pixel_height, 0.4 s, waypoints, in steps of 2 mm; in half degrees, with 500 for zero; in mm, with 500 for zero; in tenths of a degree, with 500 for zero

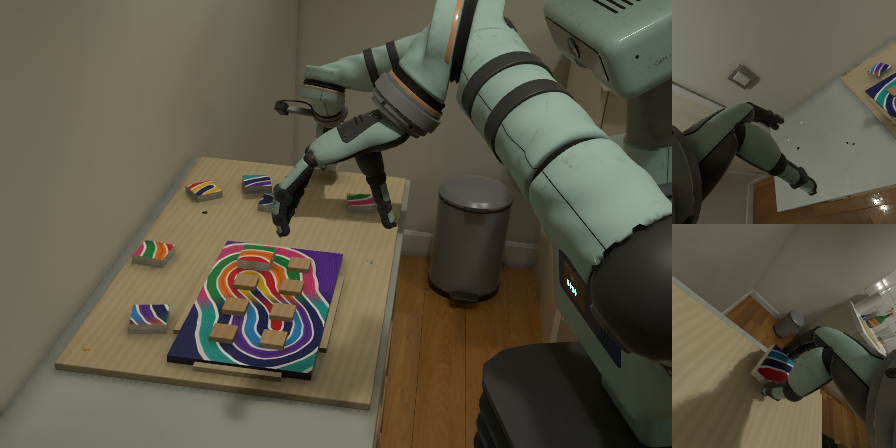R 21 652 1538, 0 100 0, 28 0 96, 44, tips 13 12 105, 17 68 105, 3 68 105. L 21 369 725, 0 100 0, 99 0 14, 81, tips 13 10 103, 18 -89 104, 3 -90 105. Base. Camera 1565, 3 46 89, 100 -6 0

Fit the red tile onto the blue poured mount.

R327157457500500500487t500507499i500494500m501496500 L335219598500500500500 B500500500
